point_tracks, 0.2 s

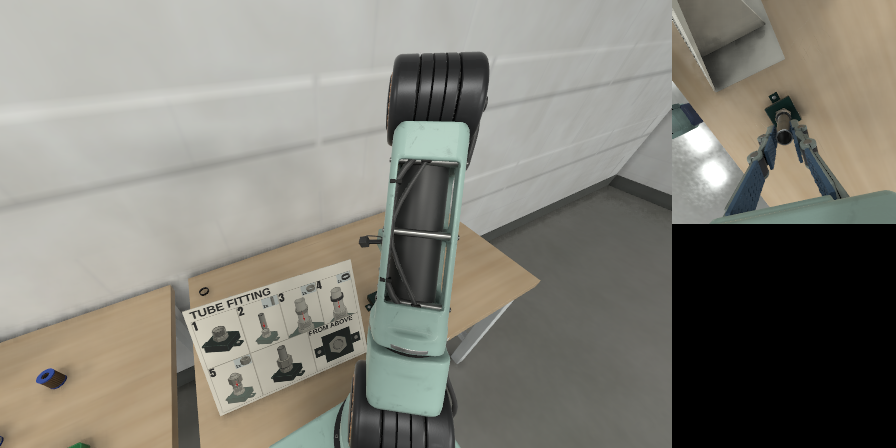R 156 174 790, -1 74 67, -22 -65 72, 24. Base. Camera 789, 0 -75 -66
0: (390.2, 252.9, 0.710)
1: (386.9, 283.7, 0.774)
2: (381.8, 272.4, 0.806)
base: (0.000, 0.000, 0.000)

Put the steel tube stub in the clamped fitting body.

0: (390.2, 253.4, 0.710)
1: (386.5, 283.3, 0.777)
2: (382.2, 273.7, 0.803)
